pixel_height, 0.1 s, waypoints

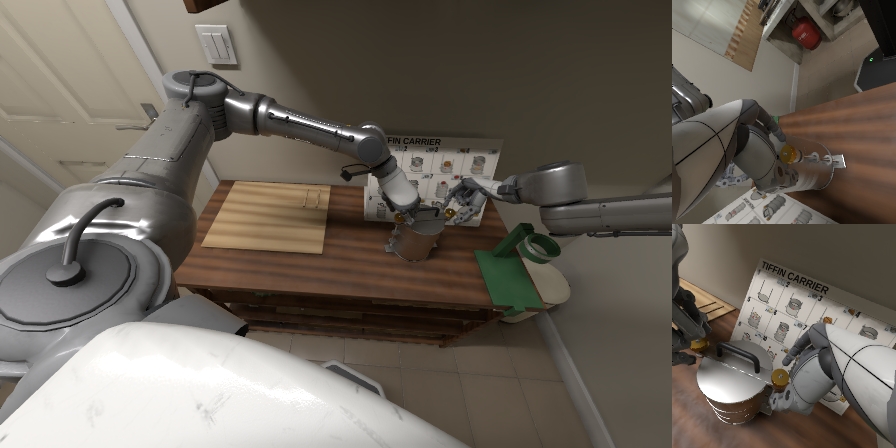R 333 480 433, -34 94 -5, -12 1 99, 32, tips 13 18 134, 16 83 135, 7 47 80, -10 44 71. L 180 480 413, 28 94 19, -56 0 83, 31, tips 13 -18 134, 17 -83 135, 6 -47 80, -11 -44 71. Base. Head 25 51. Camera 655, 0 78 63, 100 0 0

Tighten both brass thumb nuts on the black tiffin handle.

R451210174500501500501t500500500i500500500m500500500r500500499 L399215175500502500501t501500500m500500500r499500499 B501500500 E499499
